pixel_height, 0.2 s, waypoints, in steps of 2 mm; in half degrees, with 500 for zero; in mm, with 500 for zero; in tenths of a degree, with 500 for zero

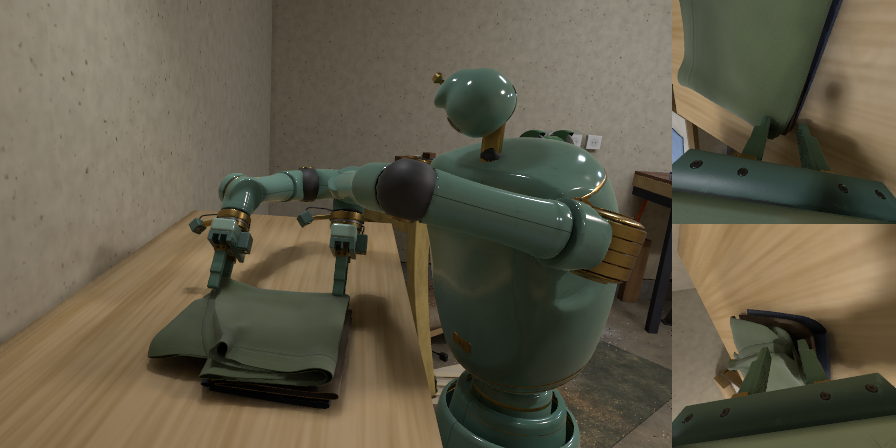R -207 373 858, -8 75 -66, 9 67 74, 37. L 27 369 856, -6 87 -48, 10 49 87, 37. Base. Camera 1231, 1 27 96, 100 -6 0

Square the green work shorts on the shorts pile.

R220280431499498500500 L340284434500500499500 B500500500
